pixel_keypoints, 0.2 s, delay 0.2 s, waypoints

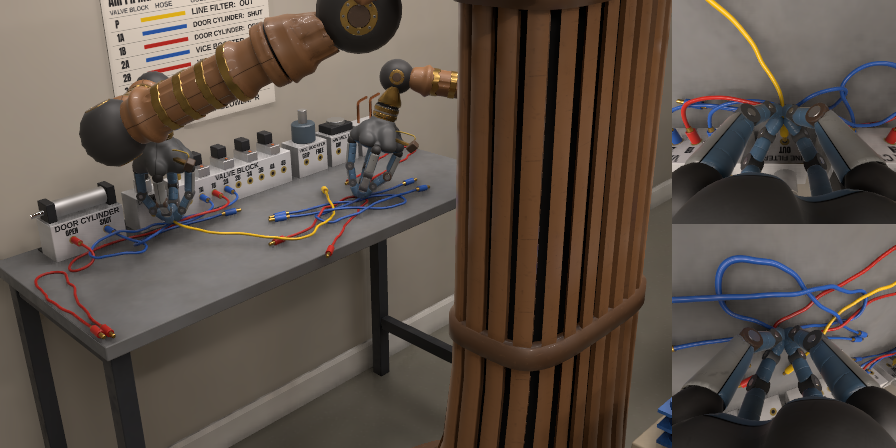R 63 -83 2036, -28 93 23, -96 -28 -6, 0, tips 0 -9 179, 9 0 180, 0 10 181, -9 0 180. L -371 -22 1878, 4 91 40, -5 40 -91, 1, tips 0 8 178, 12 -4 180, 2 -12 175, -12 1 174. Base. Camera 766, -4 -92 -40

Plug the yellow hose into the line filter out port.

R539378501529450500521447500t500529479i458500465m500456465r542500465 L326410504331487505333483502t500488493i479504487m498510494r509499495 B500500500
